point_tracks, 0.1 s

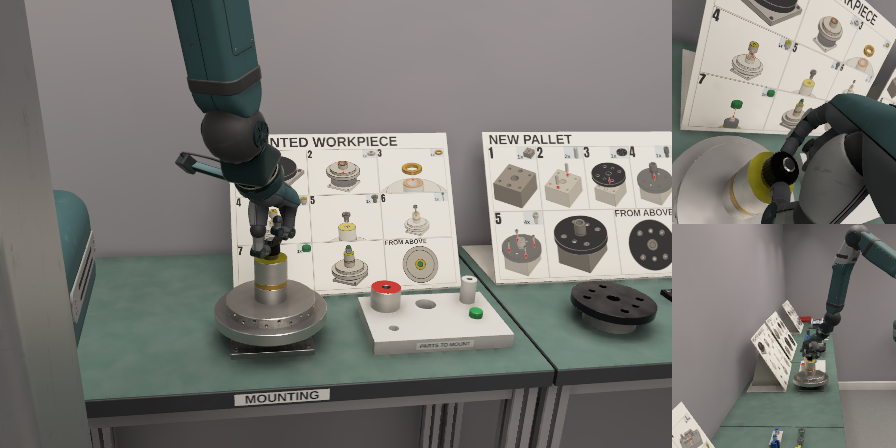R -96 42 860, -10 91 39, 51 -29 81, 13, tips 12 27 107, 20 65 108, 6 44 63. Camera 483, 3 -94 -35
0: (275.8, 175.0, 0.813)
1: (264.0, 254.8, 0.846)
2: (277.4, 247.4, 0.873)
3: (0.012, 0.027, 0.107)
4: (0.020, 0.065, 0.108)
5: (0.006, 0.044, 0.063)

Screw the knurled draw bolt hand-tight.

0: (281.2, 178.5, 0.806)
1: (265.9, 253.7, 0.852)
2: (275.3, 249.7, 0.867)
3: (0.020, 0.047, 0.096)
4: (0.021, 0.044, 0.095)
5: (0.006, 0.045, 0.063)
